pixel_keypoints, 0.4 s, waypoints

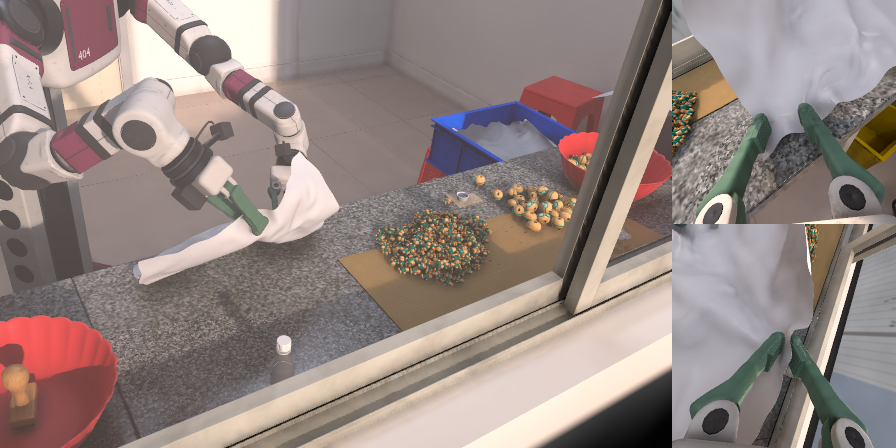R -118 -1 906, 61 61 50, 63 1 -78, 2. L -81 -2 1183, 5 85 -53, -99 -1 -12, 36. Camera 1433, 8 -83 -56

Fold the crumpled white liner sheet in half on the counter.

R359417500415499497421499501 L459401498444475498473477497
